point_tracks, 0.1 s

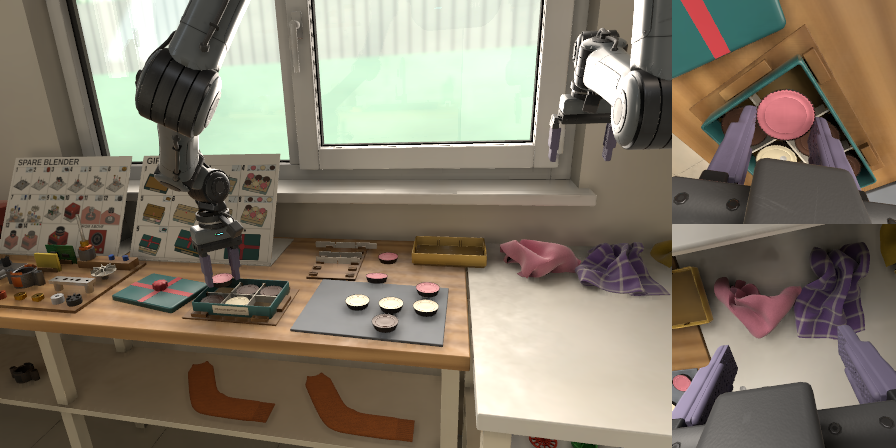R 514 -148 978, 10 87 48, 97 2 -23, 94. L -251 116 1024, 6 94 33, 85 -22 48, 50. Base. Camera 488, -6 -94 -33
0: (587.7, 96.1, 0.920)
1: (549.3, 153.5, 0.991)
2: (608.4, 152.5, 0.964)
10: (213.5, 224.4, 0.984)
11: (236.4, 271.3, 1.040)
12: (206.0, 280.0, 1.007)
base: (0.000, 0.000, 0.000)

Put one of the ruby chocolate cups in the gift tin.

0: (587.7, 96.1, 0.920)
1: (549.4, 153.5, 0.991)
2: (608.5, 152.5, 0.964)
10: (214.7, 227.4, 0.989)
11: (236.8, 274.1, 1.044)
12: (207.8, 282.4, 1.012)
